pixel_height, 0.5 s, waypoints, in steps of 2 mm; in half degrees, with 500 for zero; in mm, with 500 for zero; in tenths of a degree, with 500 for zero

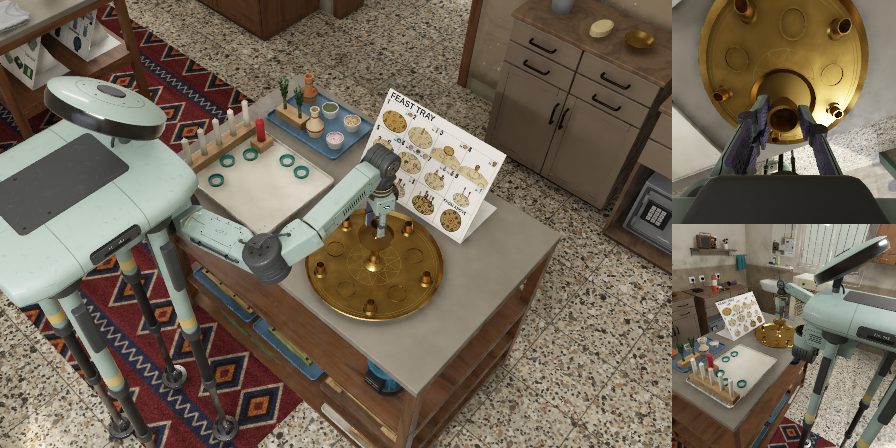R 119 1399 1132, 0 100 0, 36 0 -93, 36. Base. Camera 2377, 0 78 63, 100 -1 0

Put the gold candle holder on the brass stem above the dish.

R376227483500500500491 B500500500
